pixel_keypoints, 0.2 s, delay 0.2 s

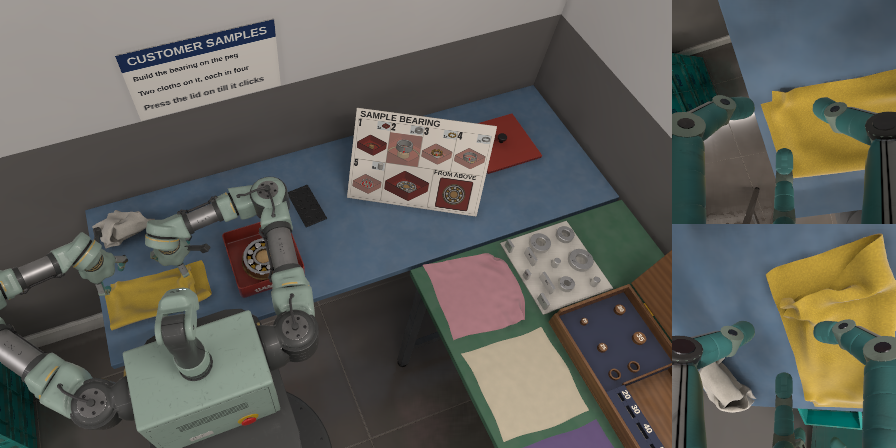R -452 101 1665, -10 32 94, -48 82 -33, 60, tips 0 -38 147, 33 19 146, -33 19 147. L -642 143 1638, -10 32 94, 82 -51 26, 59, tips 0 37 147, 33 -19 147, -33 -18 147. Base. Camera 1560, 1 -54 -84

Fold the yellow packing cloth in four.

R335532506350538506331576497t500495500i506503500m494503500 L261559508285570506263590506t500500500i500500500m500500500 B500500500
